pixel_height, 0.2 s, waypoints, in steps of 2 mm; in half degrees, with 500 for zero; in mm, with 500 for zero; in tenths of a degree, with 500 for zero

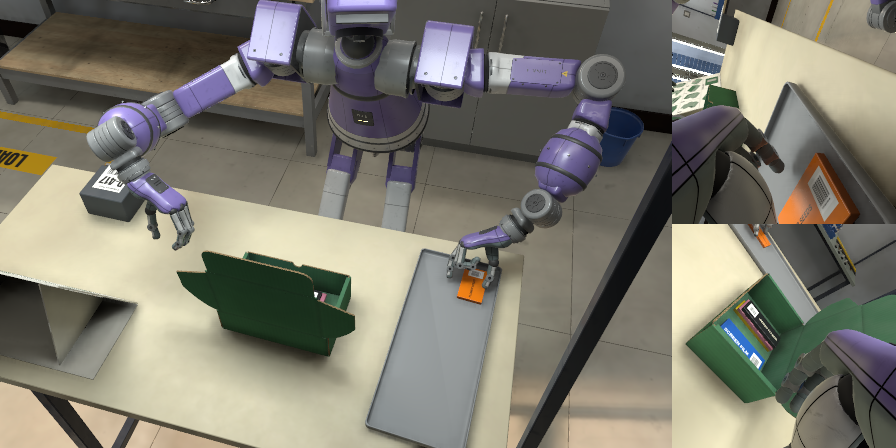R -357 926 812, -11 94 -34, 95 0 -30, 43, tips 15 18 124, 21 75 125, 4 76 125, -12 76 122. L 276 1089 821, -22 82 -52, 93 2 -36, 43, tips 16 -7 124, 15 -87 126, 6 -43 74, -10 -40 66. Base. Camera 1916, -1 74 67, 100 2 0

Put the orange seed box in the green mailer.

R168235495500501500499t500501500i500500500m500500500r500501500 L471279414500500500499t500501500i500500500m500500500r500500499 B500500500
